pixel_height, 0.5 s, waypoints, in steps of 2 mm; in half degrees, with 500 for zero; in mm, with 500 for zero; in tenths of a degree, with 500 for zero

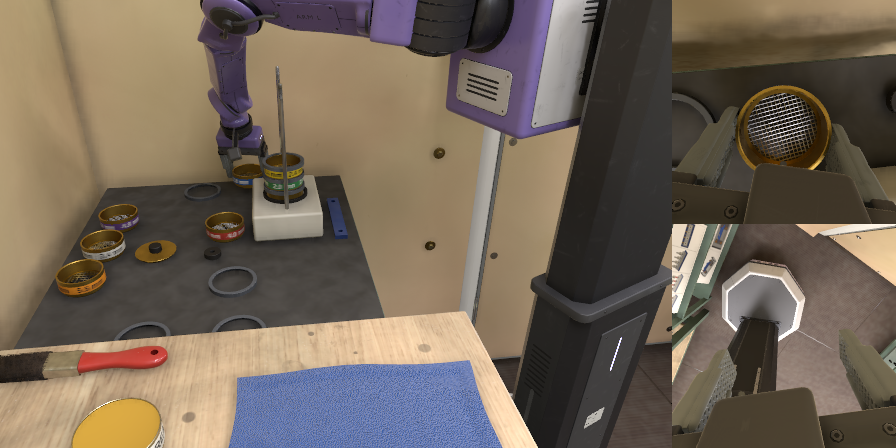R 311 213 1107, 0 100 0, 66 0 75, 94. L -211 508 1155, 5 94 34, 99 0 -14, 77. Base. Camera 1339, 0 49 87, 100 1 0

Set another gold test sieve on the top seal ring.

R490044563 L233144460493426498489 B500500500
